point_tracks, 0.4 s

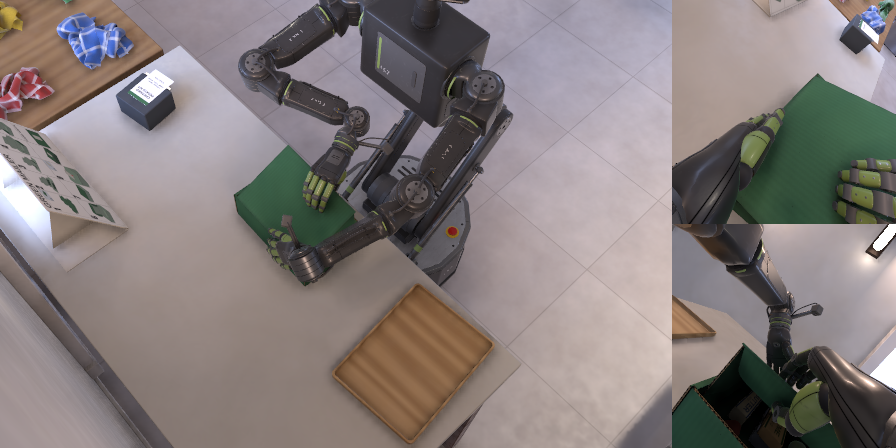R -28 -52 1858, -28 85 45, -38 33 -86, 29, tips 15 31 122, 22 76 125, 4 75 124, -12 79 122, -28 80 109. L -80 24 1851, 40 -39 83, 83 -23 -51, 27, tips 55 -104 75, 27 -139 102, 5 -153 102, -18 -144 97, -40 -123 85. Base. Camera 2506, 1 -50 -87
0: (337.2, 160.2, 1.804)
1: (327.5, 199.5, 1.880)
2: (319.8, 205.5, 1.837)
3: (0.015, 0.031, 0.122)
4: (0.022, 0.076, 0.125)
5: (0.004, 0.075, 0.124)
6: (-0.012, 0.079, 0.122)
7: (-0.028, 0.080, 0.109)
10: (281.0, 252.9, 1.751)
11: (310.7, 230.5, 1.839)
12: (295.4, 234.8, 1.863)
13: (0.055, -0.104, 0.075)
14: (0.027, -0.139, 0.102)
15: (0.005, -0.153, 0.102)
16: (-0.018, -0.144, 0.097)
17: (-0.040, -0.123, 0.085)
base: (0.000, 0.000, 0.000)

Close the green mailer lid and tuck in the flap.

0: (337.3, 160.3, 1.804)
1: (328.5, 198.9, 1.885)
2: (319.2, 206.3, 1.833)
3: (0.015, 0.022, 0.124)
4: (0.021, 0.074, 0.125)
5: (0.004, 0.078, 0.125)
6: (-0.012, 0.074, 0.122)
7: (-0.028, 0.076, 0.109)
10: (281.1, 252.7, 1.751)
11: (310.8, 230.4, 1.839)
12: (295.7, 234.6, 1.863)
13: (0.056, -0.104, 0.075)
14: (0.026, -0.139, 0.102)
16: (-0.017, -0.144, 0.097)
